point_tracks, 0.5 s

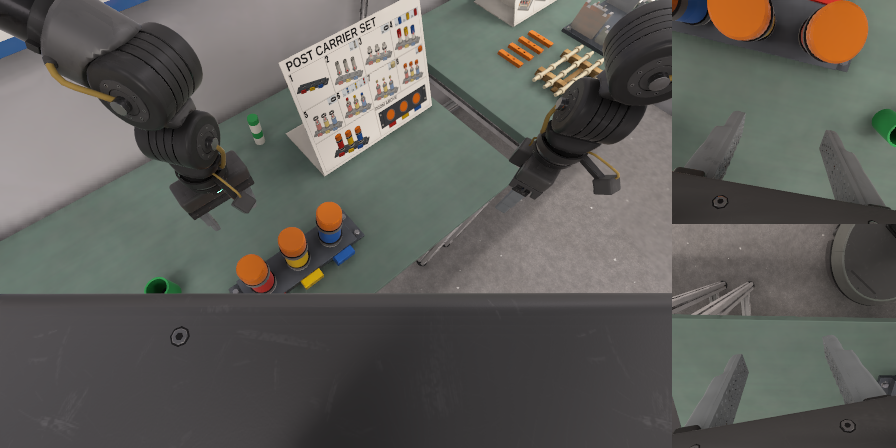R 339 -61 590, 0 41 91, -62 72 -32, 67. L -192 -22 571, 1 42 91, -79 56 -25, 67. Base. Camera 723, 0 -41 -91
0: (551.5, 152.4, 0.480)
1: (521.0, 175.9, 0.604)
2: (501.5, 206.9, 0.576)
10: (206.8, 175.1, 0.462)
11: (210.9, 224.3, 0.560)
12: (251.8, 198.6, 0.582)
base: (0.000, 0.000, 0.000)

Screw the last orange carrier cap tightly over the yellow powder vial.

0: (551.7, 152.3, 0.480)
1: (521.2, 175.9, 0.604)
2: (501.6, 206.9, 0.576)
10: (151.6, 161.3, 0.473)
11: (170.2, 217.1, 0.567)
12: (201.7, 182.5, 0.598)
